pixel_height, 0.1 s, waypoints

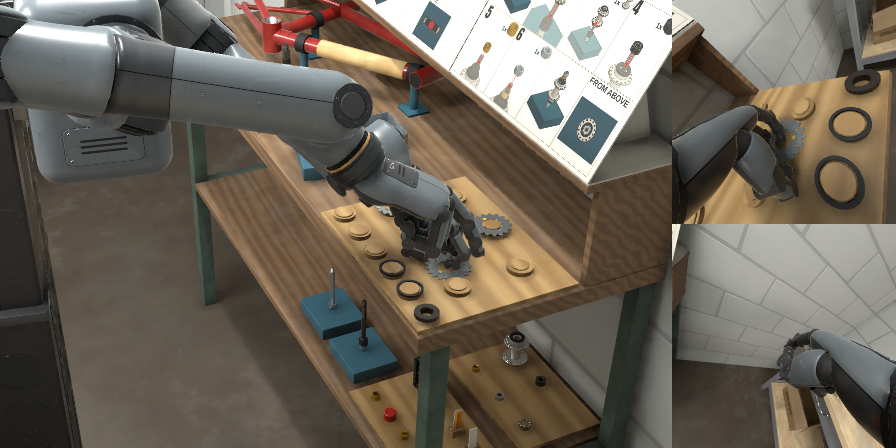R 97 730 1027, 9 100 -1, 99 -9 -12, 0, tips 35 77 95, 30 110 121, 6 40 65, -13 38 60. L 167 1086 1506, 0 100 0, -96 0 28, 20, tips 17 -21 108, 26 -71 109, 6 -44 75, -13 -40 67. Base. Camera 1094, 0 56 83, 100 0 0

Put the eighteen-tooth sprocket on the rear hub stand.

R420254363t500500500i500499500m500500500r500500500 L434262007500500500492t500495500i500505500m500500500r500500501
